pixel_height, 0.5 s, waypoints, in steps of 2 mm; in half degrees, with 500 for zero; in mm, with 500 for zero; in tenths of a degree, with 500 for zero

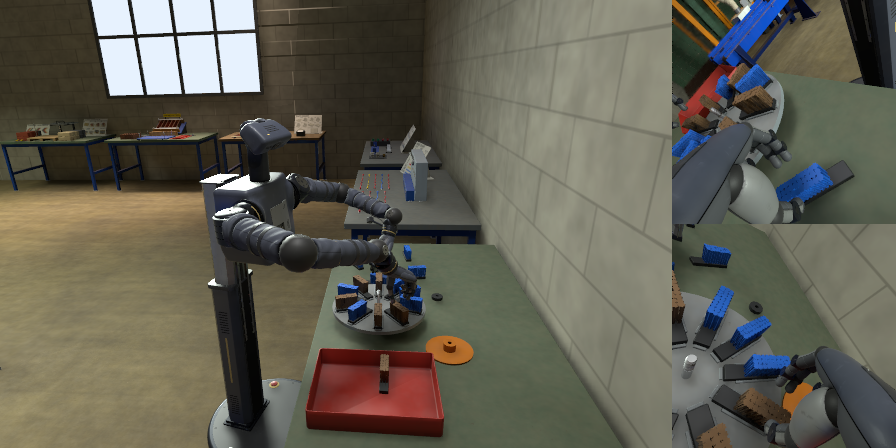R 190 696 1238, 0 100 0, 87 0 49, 40, tips 15 19 124, 24 74 125, 6 74 125, -10 40 66, -21 39 60. L 154 757 1596, 0 100 0, 54 0 84, 44, tips 15 -18 124, 24 -76 125, 6 -76 125, -10 -40 66, -21 -39 59. Base. Camera 1645, -1 33 94, 100 3 0

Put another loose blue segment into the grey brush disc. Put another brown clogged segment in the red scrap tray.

R398308454500500500504t500498500i500502500m500502500r500500500l500500500 L378276423500499500500t500500500i500500500m500499500r500500500l500500500 B500500500
